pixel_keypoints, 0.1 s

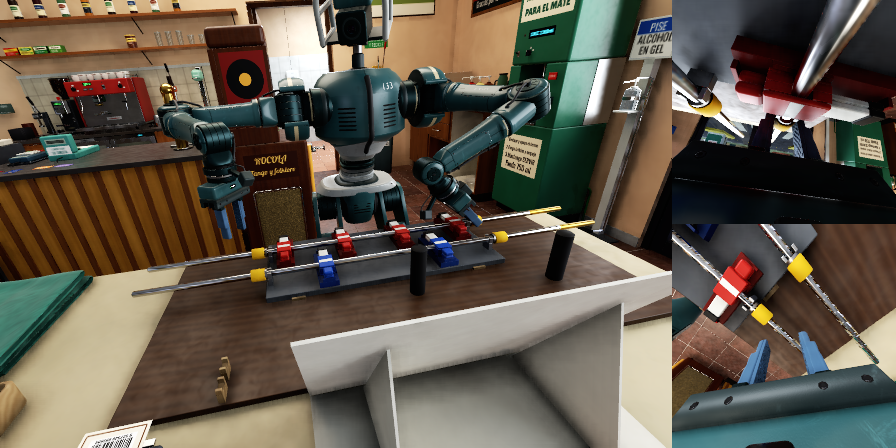R -241 12 727, 7 90 42, -38 41 -83, 41. L 379 -13 852, 72 57 40, -17 -41 90, 25. Base. Camera 438, -7 -90 -43

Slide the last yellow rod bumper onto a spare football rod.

R387433500 L608453499631490486636494513 B500500500
